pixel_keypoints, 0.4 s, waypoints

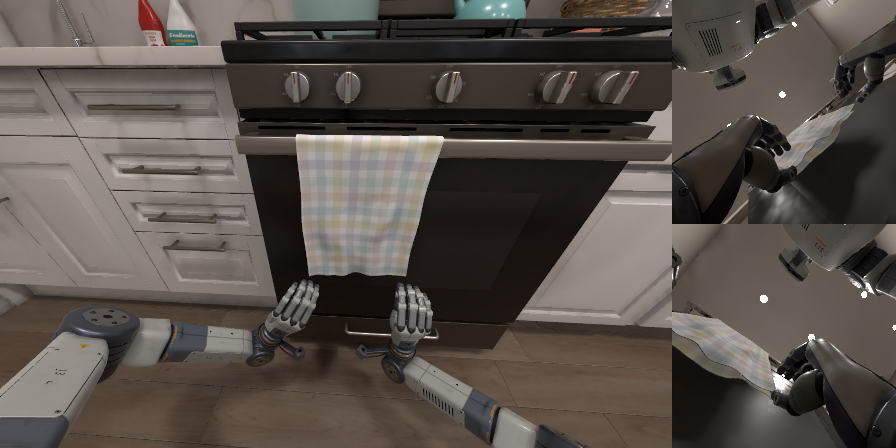R 154 154 524, 4 -98 18, -4 -19 -98, 23, tips 15 28 124, 21 66 126, 4 66 125, -12 67 122, -27 69 109. L -61 153 538, 45 -86 24, -36 7 93, 23, tips 15 -28 124, 21 -66 125, 4 -66 125, -12 -66 122, -28 -69 109. Base. Head 3 33. Camera 861, 0 -84 -54

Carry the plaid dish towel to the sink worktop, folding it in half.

R566652512563571499568572512t500500500i500500500m500500501r500500500l500500500 L454641515476569507480573507t500500500i500500500m500501501l500500500 E500500
